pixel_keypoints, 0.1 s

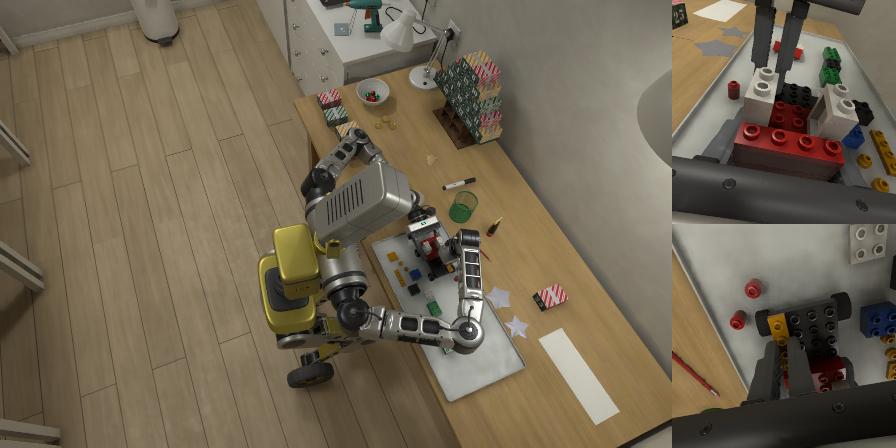R 378 127 1533, -6 39 92, -92 33 -20, 9. L 336 102 1566, 36 92 -15, -92 33 -20, 64. Base. Camera 1454, 2 -48 -88

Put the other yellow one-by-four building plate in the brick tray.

R623536488614550489609554490 L582495501586548501605537500 B500500500
